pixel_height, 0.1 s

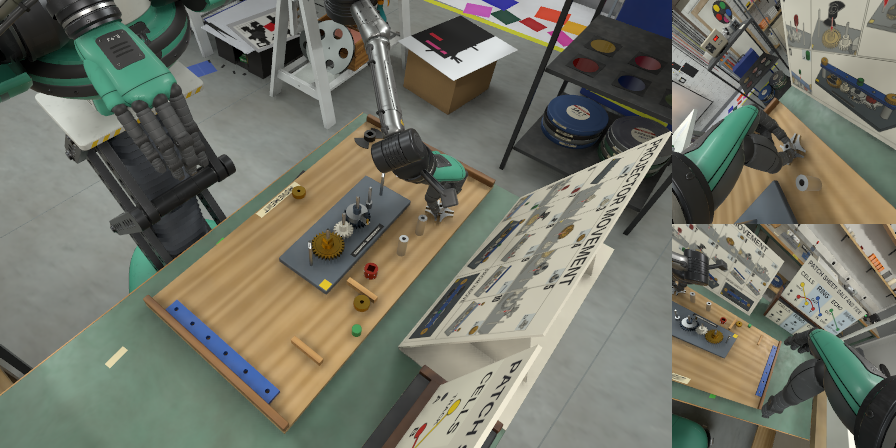R -202 399 446, 0 100 0, 71 0 -70, 96, tips 15 -12 123, 21 106 124, 4 106 125, -13 107 122, -28 104 102. L 206 684 579, 6 100 4, -83 8 -55, 1, tips 15 -34 124, 16 -56 125, 6 -44 67, -10 -41 58, -21 -40 53. Base. Camera 724, 1 79 61, 100 -1 0

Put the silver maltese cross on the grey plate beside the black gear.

R168135325 L441199053500502500499t501491498i501509497m500500498r500500499l500499499 B500500500
